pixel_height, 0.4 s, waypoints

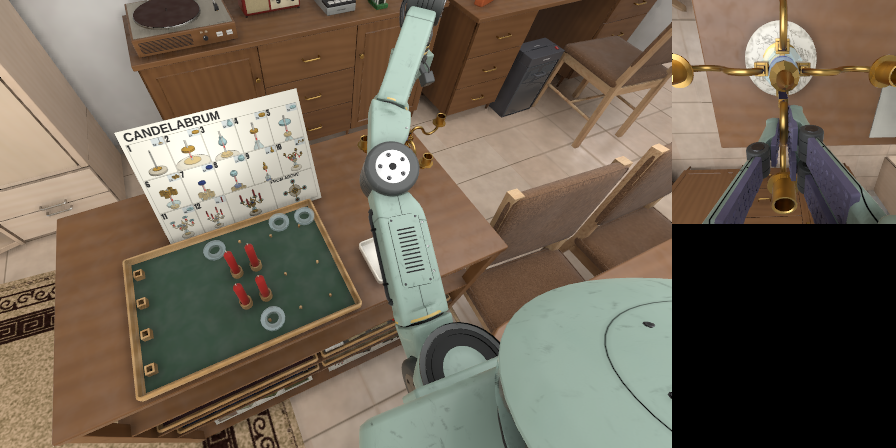R 171 545 730, -5 100 3, -92 -3 -40, 7. Base. Camera 763, 1 83 55, 100 -2 0

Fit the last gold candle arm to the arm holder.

R395113193500500499497 B500500500
